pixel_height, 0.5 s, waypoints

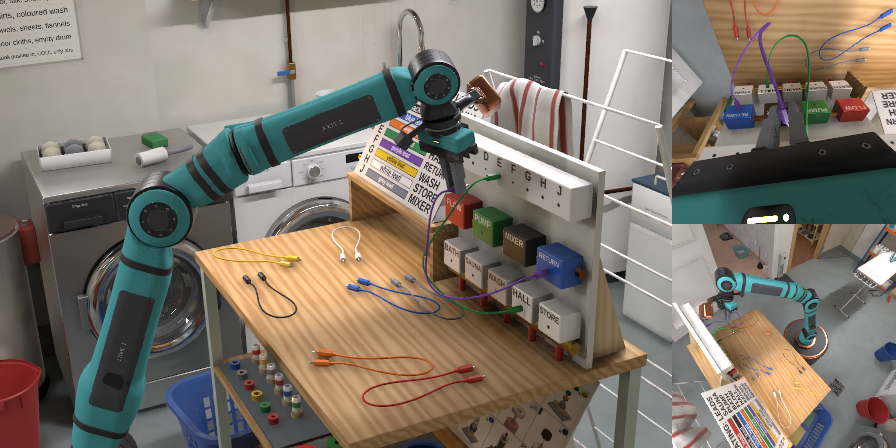R 203 583 1647, 20 97 15, -58 -1 81, 13. Camera 932, -2 37 93, 100 4 0

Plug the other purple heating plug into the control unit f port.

R494182341499522499487
